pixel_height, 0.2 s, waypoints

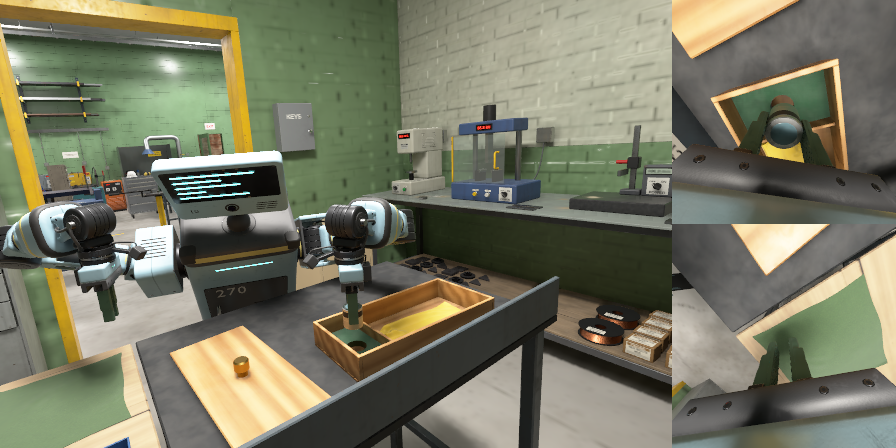R -522 322 740, 0 100 0, 29 0 -96, 16. L 9 363 743, -1 100 0, -4 0 100, 43. Base. Camera 463, -2 21 98, 100 8 0

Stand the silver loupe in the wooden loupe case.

R110312142499500500500 L354323074499500499489 B500499500
